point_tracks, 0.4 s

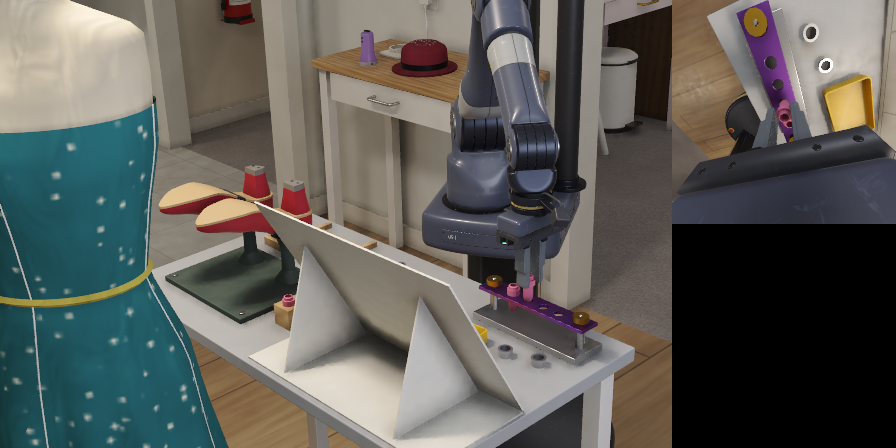R 316 86 1676, 6 92 40, -78 29 -56, 21. Camera 1663, -6 -92 -40
0: (530.1, 208.0, 1.628)
1: (537.1, 271.9, 1.687)
2: (520.2, 279.9, 1.664)

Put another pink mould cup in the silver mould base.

0: (529.7, 222.4, 1.639)
1: (535.8, 285.9, 1.697)
2: (521.0, 293.1, 1.677)
